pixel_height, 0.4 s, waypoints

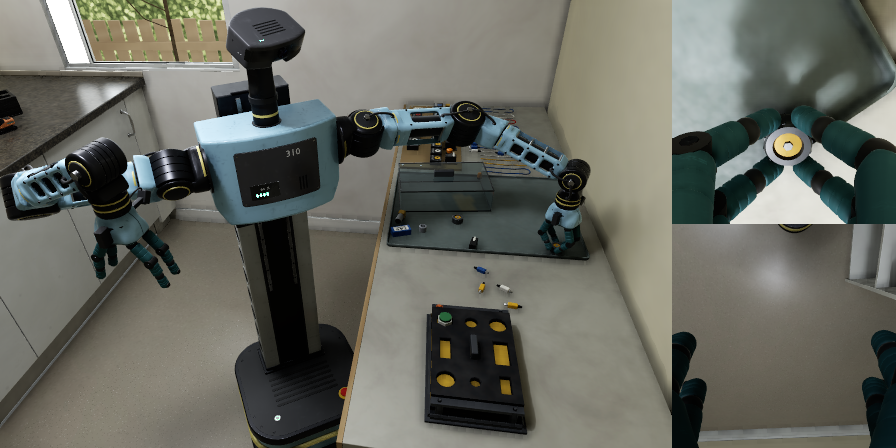R -397 561 673, 0 100 0, 97 0 -24, 112, tips 19 -66 131, 19 66 131, -19 66 131, -19 -66 131. L 569 848 1057, 0 100 0, 63 0 -77, 6, tips 20 12 130, 19 -10 129, -19 -8 129, -19 14 129. Base. Camera 881, -3 58 82, 100 5 0

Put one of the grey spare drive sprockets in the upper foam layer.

R136270319500500500500t500500500i500500500m500500500r500500500 L559226098500500500494t499488494i500514493m500514492r500487494 B500500500
